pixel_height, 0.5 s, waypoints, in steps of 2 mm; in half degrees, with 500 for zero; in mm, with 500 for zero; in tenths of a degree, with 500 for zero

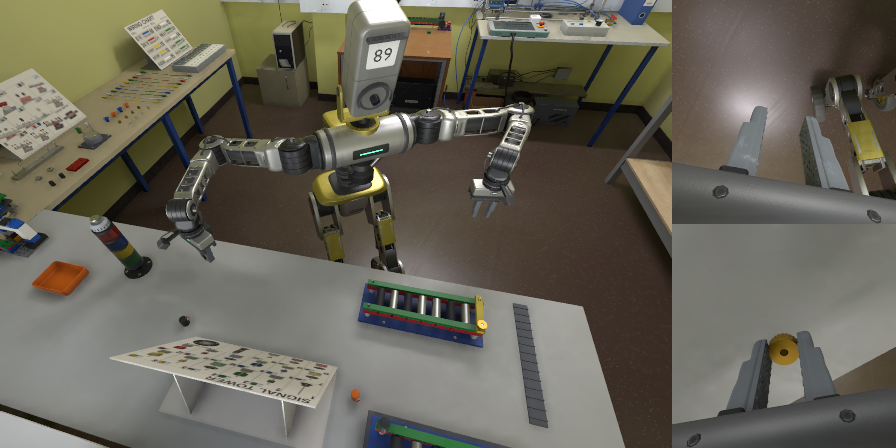R -440 797 593, -1 100 0, -80 -1 60, 24. L 437 738 695, 0 100 0, -100 0 10, 30. Base. Camera 1665, -3 74 67, 100 4 0

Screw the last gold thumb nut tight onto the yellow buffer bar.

R264266438500500499476 L480212463 B500500500
